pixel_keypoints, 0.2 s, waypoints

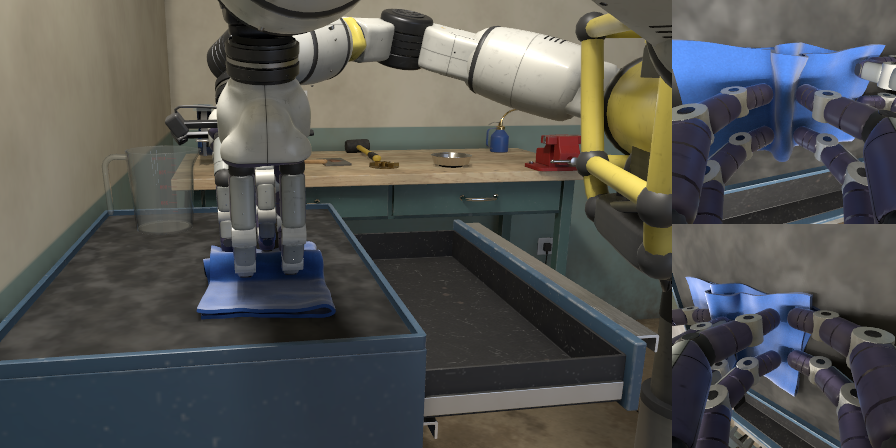R -137 17 950, 10 93 -35, -12 36 92, 7, tips 29 -16 234, 29 17 235, -29 17 235, -29 -17 234. L -92 36 823, -3 88 48, -15 -48 87, 26, tips 29 26 234, 29 -26 235, -29 -25 234, -29 25 234. Camera 1242, 0 -97 -24

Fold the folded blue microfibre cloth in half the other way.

R408413507411509505411521510i500504502m500502500r500500500 L428394491429506493431534488t500502500i500498500m500498500r500502500
